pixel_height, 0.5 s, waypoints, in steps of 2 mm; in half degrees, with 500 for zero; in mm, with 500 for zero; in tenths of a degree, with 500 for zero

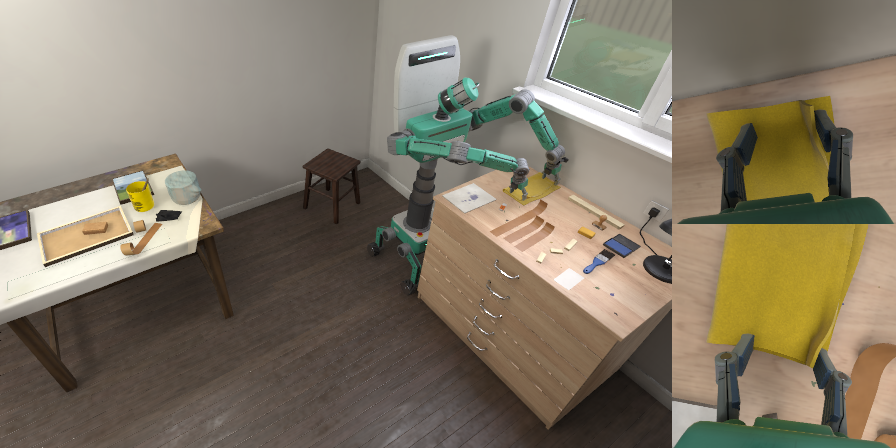R 1019 1378 1844, 28 94 19, 55 1 -83, 70. L 1257 1380 1990, 28 94 19, 55 1 -83, 70. Base. Camera 2310, 0 66 76, 100 -1 0

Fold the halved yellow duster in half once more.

R513183509500500499500 L549173491500522505500 B500500500
